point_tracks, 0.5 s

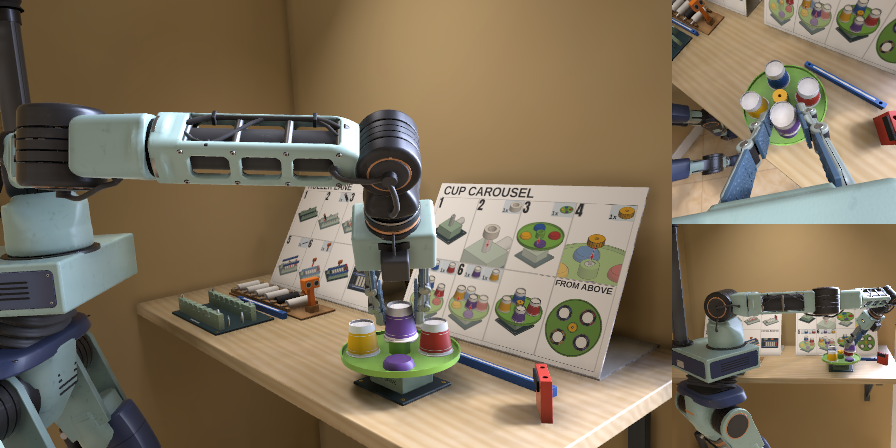R 87 116 808, 12 68 73, 99 -5 -11, 39. Base. Camera 1171, -7 -99 -14
0: (394.2, 251.9, 0.721)
1: (376.5, 308.9, 0.812)
2: (420.2, 307.3, 0.805)
base: (0.000, 0.000, 0.000)

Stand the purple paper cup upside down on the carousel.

0: (392.5, 271.9, 0.724)
1: (375.4, 327.2, 0.814)
2: (418.5, 325.8, 0.807)
